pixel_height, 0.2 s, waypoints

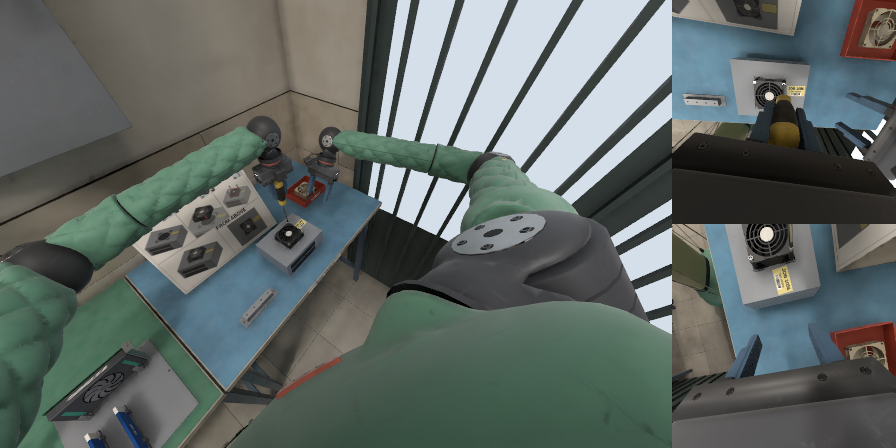R -69 604 650, -26 91 -34, -81 -1 58, 66. L -187 511 556, 1 100 1, 70 -1 71, 29. Base. Head -38 50. Camera 768, 0 77 64, 100 0 0

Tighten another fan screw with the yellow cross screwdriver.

R317193164 L279192255500538500471 B500500500
